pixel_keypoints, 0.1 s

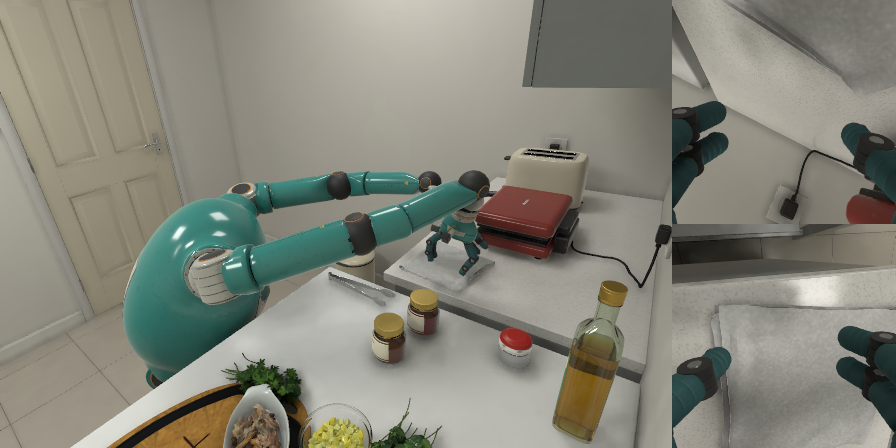R 301 104 1013, -9 83 55, -77 -41 49, 71, tips 0 -45 145, 12 43 145, -12 44 146. L 410 60 1059, 56 78 -29, 48 -2 88, 77, tips 0 48 146, 12 -46 147, -12 -46 147. Camera 614, -7 -90 -43

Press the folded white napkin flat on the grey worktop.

R622498500628566498594541502t500500499i500500500m500500500 L615479500644526503639529496t500500500i500500500m500500500
